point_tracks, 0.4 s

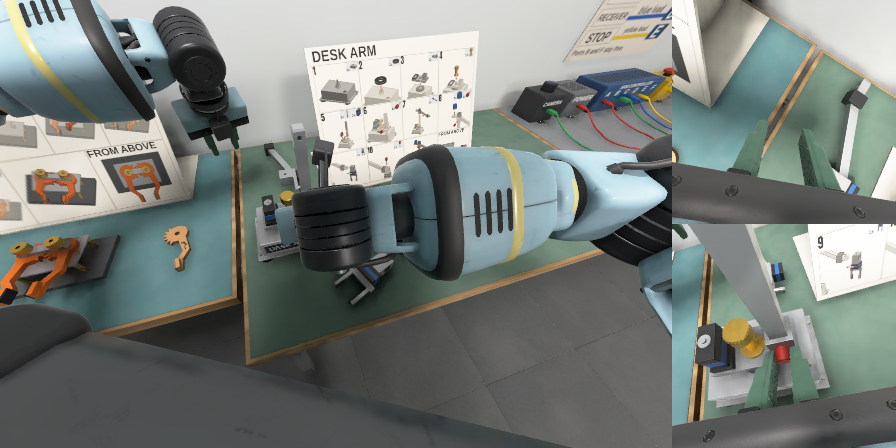R -46 -18 415, -20 -9 97, 96 -22 18, 15. L -248 -174 498, -24 29 93, 82 -45 35, 34. Base. Head 11 52. Camera 398, 0 -62 -79
0: (319.2, 217.9, 0.298)
1: (301.2, 215.2, 0.412)
2: (319.5, 211.3, 0.418)
10: (208.5, 102.1, 0.387)
11: (235.6, 140.8, 0.508)
12: (211.2, 148.8, 0.489)
base: (0.000, 0.000, 0.000)
head: (0.194, 0.904)

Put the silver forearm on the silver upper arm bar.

0: (319.2, 217.8, 0.298)
1: (297.1, 216.0, 0.411)
2: (323.3, 210.4, 0.420)
10: (208.4, 102.2, 0.387)
11: (235.6, 140.8, 0.508)
12: (211.2, 148.8, 0.489)
head: (0.191, 0.904)
